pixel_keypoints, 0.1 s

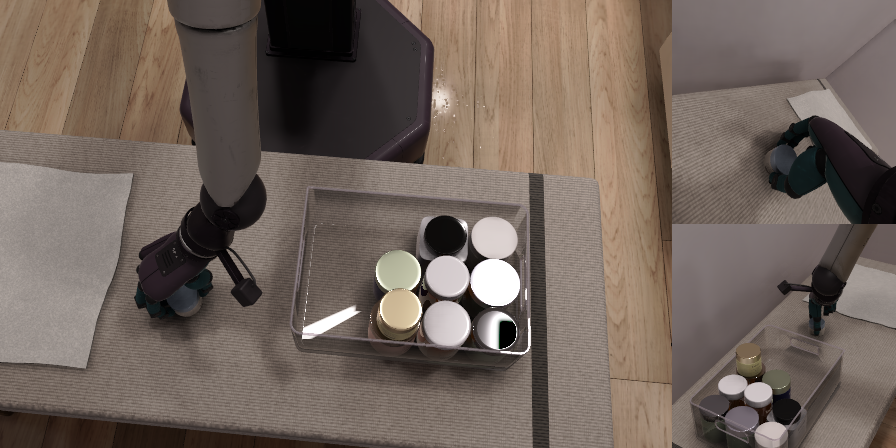R -214 104 963, 1 38 92, -91 38 -15, 37, tips 15 19 124, 24 71 125, 6 72 125, -9 40 60, -21 40 54. Camera 1432, -1 -39 -92

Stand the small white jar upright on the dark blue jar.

R327569500362600499333618501t500513498i499493499m500493498r500501497l500501498
